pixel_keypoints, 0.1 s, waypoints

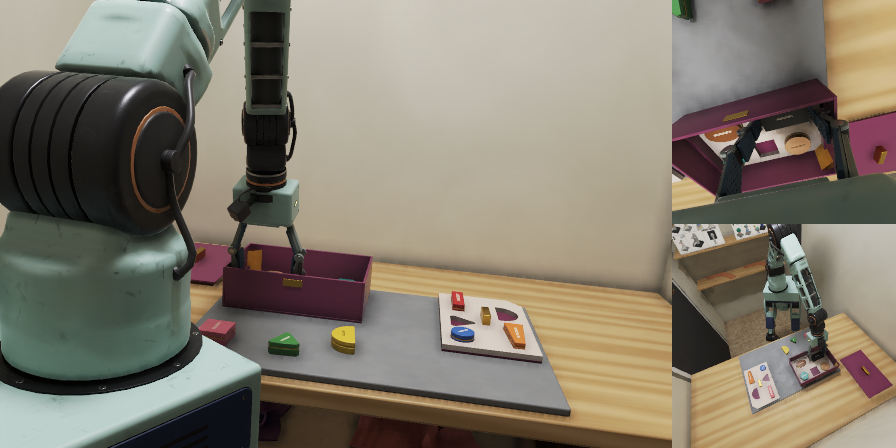R -117 99 1023, -4 90 43, -99 -10 12, 84. Camera 397, 7 -97 -24

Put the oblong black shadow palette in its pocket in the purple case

R430468494462570494400560495
